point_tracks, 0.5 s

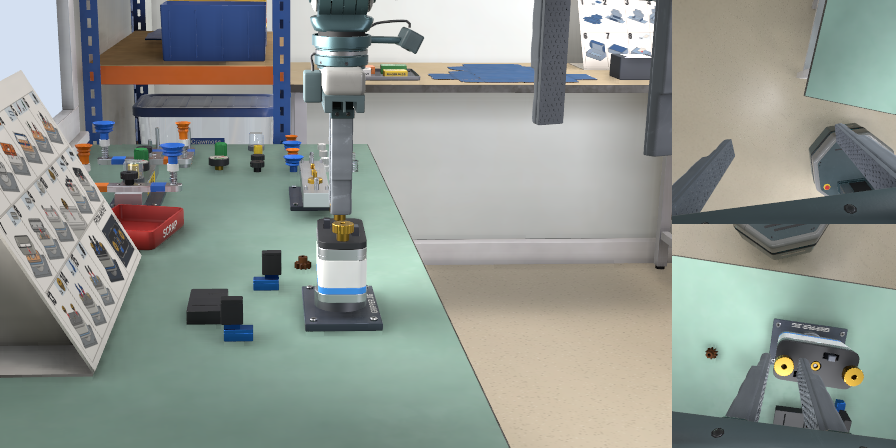R 5 -29 1326, -1 97 26, 6 26 -96, 34. L 199 -76 812, -1 97 26, -40 -24 89, 128. Base. Camera 439, 1 -97 -26
0: (340.0, 101.9, 1.295)
1: (337.7, 194.2, 1.352)
2: (340.4, 204.6, 1.300)
10: (612.1, -43.0, 0.781)
11: (544.2, 107.2, 0.877)
12: (666.1, 138.3, 0.746)
base: (0.000, 0.000, 0.000)

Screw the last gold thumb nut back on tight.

0: (340.1, 101.2, 1.295)
1: (317.8, 196.9, 1.333)
2: (360.2, 200.1, 1.320)
10: (612.1, -42.9, 0.781)
11: (544.2, 107.5, 0.877)
12: (666.1, 138.5, 0.746)
